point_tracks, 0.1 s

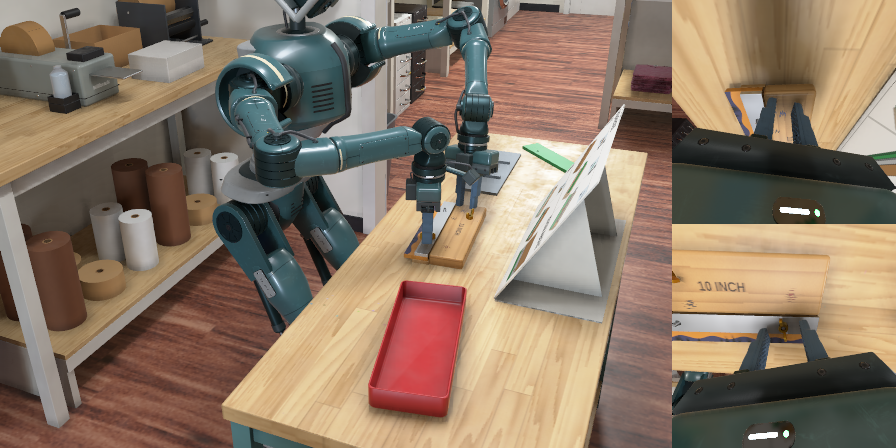R 187 16 1505, 3 89 46, -11 46 -88, 42. L 293 -50 1646, -5 96 28, 81 20 -55, 22. Base. Camera 760, -3 -89 -46
0: (427.9, 177.1, 1.450)
1: (426.1, 223.8, 1.532)
2: (426.1, 238.1, 1.477)
10: (471.3, 147.9, 1.613)
11: (474.4, 202.6, 1.634)
12: (457.3, 199.1, 1.658)
base: (0.000, 0.000, 0.000)

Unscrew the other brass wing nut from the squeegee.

0: (428.3, 177.4, 1.450)
1: (426.5, 228.6, 1.515)
2: (426.5, 233.7, 1.495)
10: (471.1, 149.8, 1.615)
11: (474.4, 204.4, 1.637)
12: (457.3, 200.9, 1.661)
